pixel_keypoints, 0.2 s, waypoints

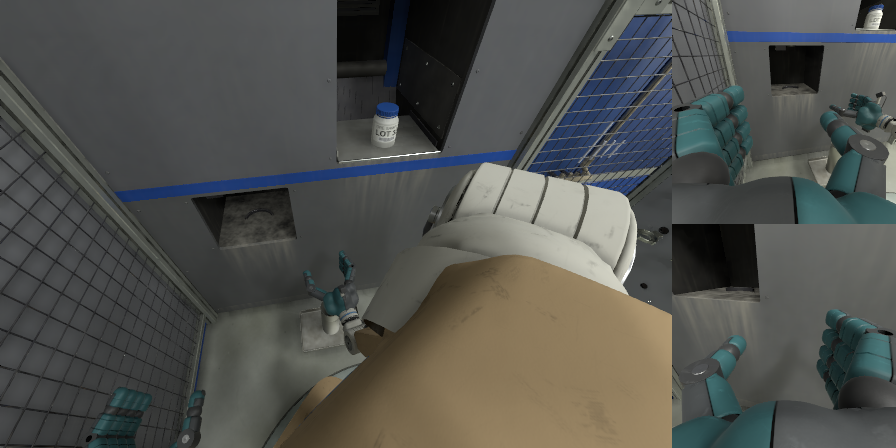R -35 167 933, -39 -67 62, 92 -30 26, 114, tips 0 -71 181, 43 68 184, 14 68 184, -14 68 184, -43 68 184. L -362 375 531, 0 -76 65, 100 0 0, 108, tips 0 69 180, 43 -65 183, 14 -65 183, -14 -65 183, -43 -65 183. Camera 1302, 0 -67 -74

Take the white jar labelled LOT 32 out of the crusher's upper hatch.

R503605490470574488507553492t500499500i500501500m500501500r500501500l500501500 L293876480356766483291766483i500500500m500500500r500500500l500500500
